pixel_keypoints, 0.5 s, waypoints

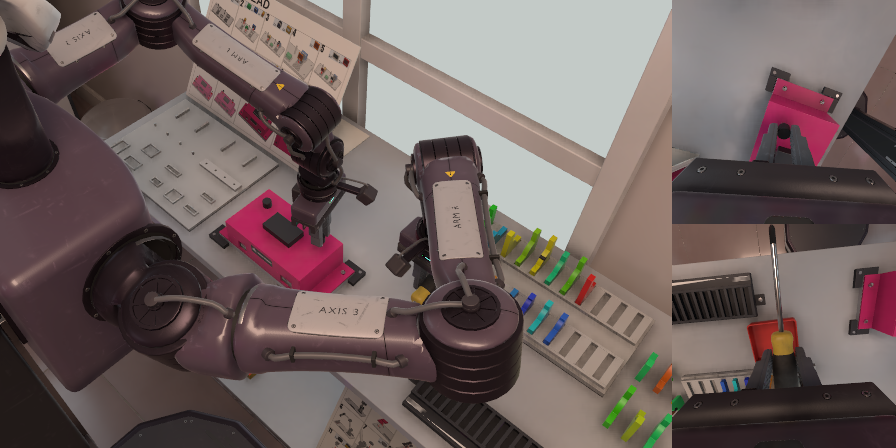R 150 103 1061, 0 63 78, -73 -53 43, 30. L -28 19 1187, 0 64 77, -47 68 -56, 17. Base. Camera 1038, 0 -63 -77

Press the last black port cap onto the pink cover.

R599526501596599507586588494 L481446501480520505485508497 B500500500
